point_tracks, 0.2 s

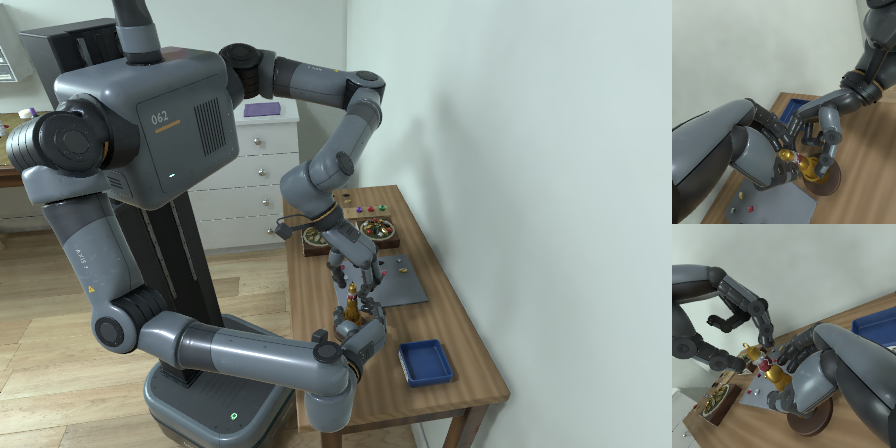R 36 174 785, -27 -34 90, 96 -17 22, 37, tips 17 20 123, 26 74 124, 6 74 125, -13 40 67. L 33 121 753, 0 81 59, -91 -25 34, 26, tips 17 -26 123, 26 -69 124, 6 -68 125, -13 -40 67. Base. Camera 1441, 0 -81 -59
0: (373.2, 344.5, 0.677)
1: (338.9, 310.9, 0.778)
2: (365.5, 304.7, 0.791)
3: (0.017, 0.020, 0.123)
4: (0.026, 0.074, 0.124)
5: (0.006, 0.074, 0.125)
6: (-0.013, 0.040, 0.067)
10: (352.9, 236.8, 0.682)
11: (340.8, 281.0, 0.761)
12: (362.5, 288.0, 0.745)
13: (0.017, -0.026, 0.123)
14: (0.026, -0.069, 0.124)
15: (0.006, -0.068, 0.125)
16: (-0.013, -0.040, 0.067)
base: (0.000, 0.000, 0.000)

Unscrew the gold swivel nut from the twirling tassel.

0: (373.3, 344.5, 0.676)
1: (341.2, 310.4, 0.779)
2: (363.4, 305.3, 0.790)
3: (0.017, 0.025, 0.123)
4: (0.026, 0.070, 0.124)
5: (0.006, 0.068, 0.124)
6: (-0.013, 0.040, 0.066)
10: (353.1, 236.4, 0.682)
11: (342.8, 281.5, 0.759)
12: (360.6, 286.9, 0.747)
13: (0.017, -0.031, 0.123)
14: (0.025, -0.065, 0.124)
15: (0.006, -0.063, 0.125)
